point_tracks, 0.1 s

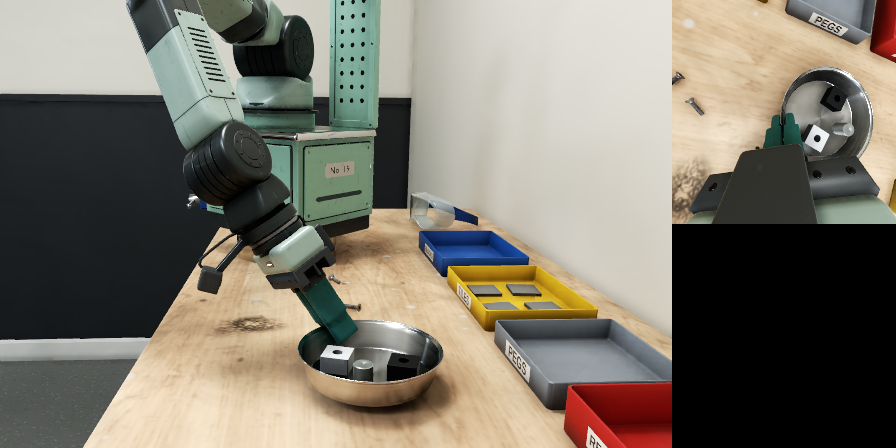R 4 119 651, 55 83 14, 42 -13 -90, 7. Camera 293, 1 -98 -22
0: (280.0, 241.3, 0.635)
1: (333.9, 326.8, 0.663)
2: (343.8, 327.7, 0.640)

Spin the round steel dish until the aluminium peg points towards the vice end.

0: (291.7, 237.9, 0.650)
1: (344.2, 325.0, 0.669)
2: (351.0, 326.3, 0.644)
